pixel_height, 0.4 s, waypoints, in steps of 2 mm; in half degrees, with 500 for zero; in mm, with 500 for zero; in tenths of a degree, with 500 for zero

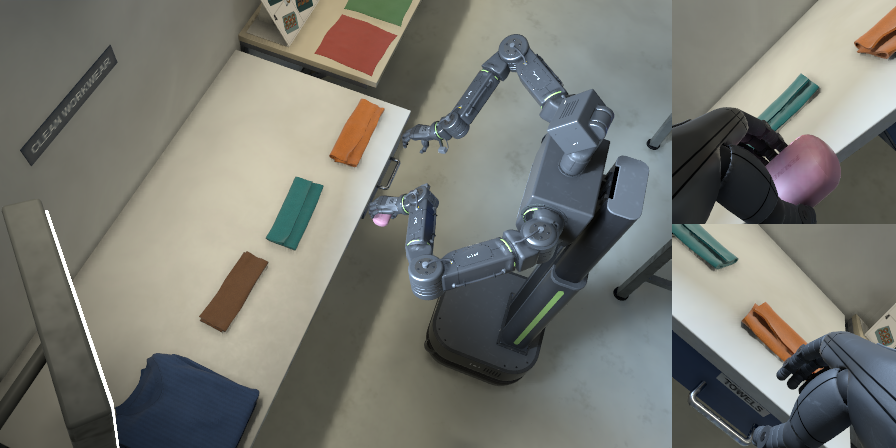R 324 1729 1275, -9 100 3, -93 -10 37, 46, tips 13 10 104, 18 68 106, 3 68 105, -10 68 102, -23 70 92. L 206 1710 1001, -9 99 4, 93 10 -37, 50, tips 12 -8 104, 17 -70 105, 3 -70 106, -10 -70 103, -23 -66 92. Base. Camera 2641, 3 87 49, 100 -3 0

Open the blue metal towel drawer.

R411154430506502515489t500507500i500494500m500495500r500494500l500494500 L383211466500500500485t500481497i500510499m500505500r500503500l500500500 B500500500
